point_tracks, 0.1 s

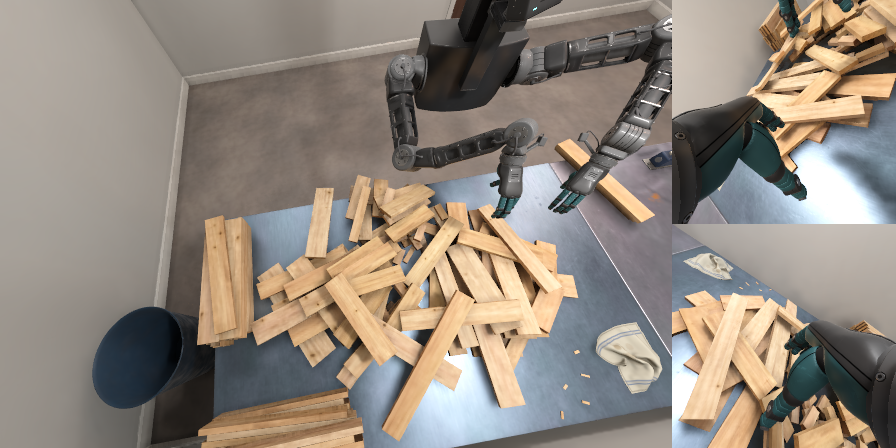R 540 -82 818, 5 39 92, 1 92 -39, 96, tips 15 -12 123, 21 106 124, 4 106 125, -13 107 122. L 788 -97 865, 10 44 89, 61 -73 30, 94, tips 15 7 125, 21 -101 126, 4 -104 125, -12 -102 122. Base. Camera 1809, -6 -39 -92
0: (519.5, 178.3, 0.708)
1: (492.1, 183.6, 0.841)
2: (501.4, 214.2, 0.795)
3: (0.015, -0.012, 0.123)
4: (0.021, 0.106, 0.124)
5: (0.004, 0.106, 0.125)
6: (-0.013, 0.107, 0.122)
10: (585.8, 174.5, 0.758)
11: (563.5, 184.4, 0.882)
12: (552.5, 207.1, 0.848)
13: (0.015, 0.007, 0.125)
14: (0.021, -0.101, 0.126)
15: (0.004, -0.104, 0.125)
16: (-0.012, -0.102, 0.122)
base: (0.000, 0.000, 0.000)

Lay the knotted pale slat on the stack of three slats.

0: (519.3, 178.3, 0.708)
1: (491.9, 183.6, 0.841)
2: (501.3, 214.1, 0.796)
10: (574.1, 186.7, 0.760)
11: (556.3, 197.0, 0.880)
12: (539.6, 217.0, 0.851)
13: (0.015, 0.008, 0.125)
14: (0.021, -0.102, 0.126)
15: (0.004, -0.102, 0.125)
16: (-0.013, -0.102, 0.122)
